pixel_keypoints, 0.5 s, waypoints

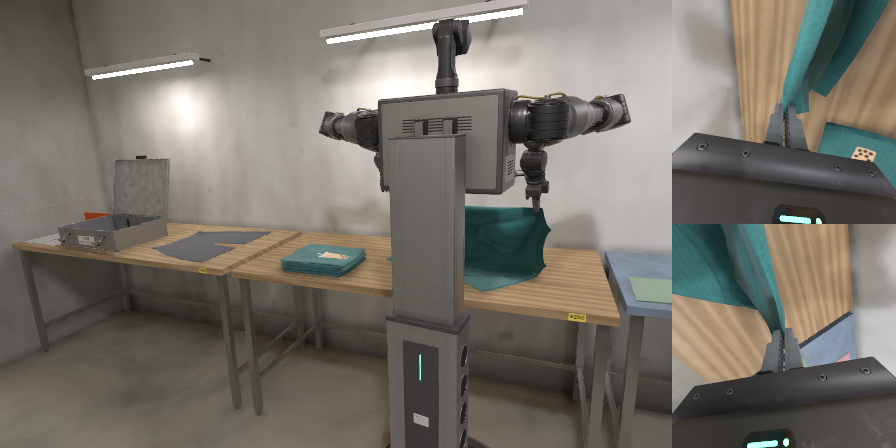R 773 -64 1649, 29 79 54, 50 -61 62, 4. L 276 -118 2002, 30 79 54, -50 61 -61, 5. Base. Camera 646, -6 -97 -23

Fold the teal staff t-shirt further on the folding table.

R701404525701447523703439527 L559404516563437518565435514 B500500500
